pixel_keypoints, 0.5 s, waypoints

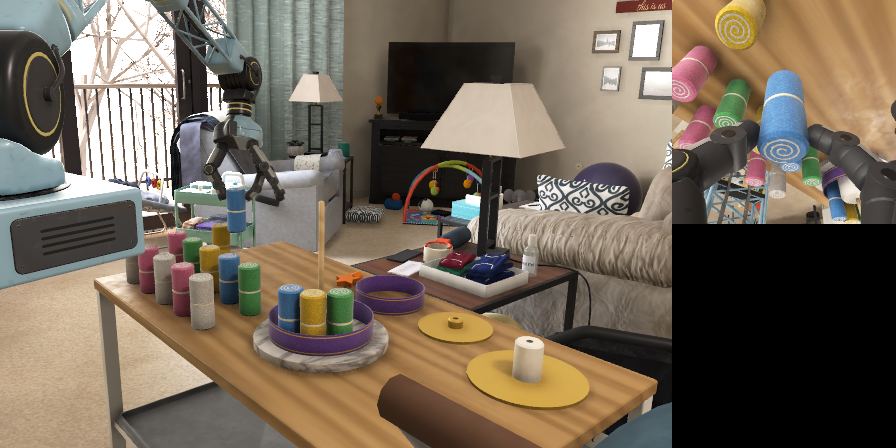R -233 -77 1439, -2 100 -7, 100 2 -4, 38, tips 0 -32 176, 30 98 175, 0 29 178, -30 107 171. Camera 473, 1 -97 -24

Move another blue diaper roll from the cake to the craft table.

R404423513393497513410498514t500509498i500500500m500485496r500500500
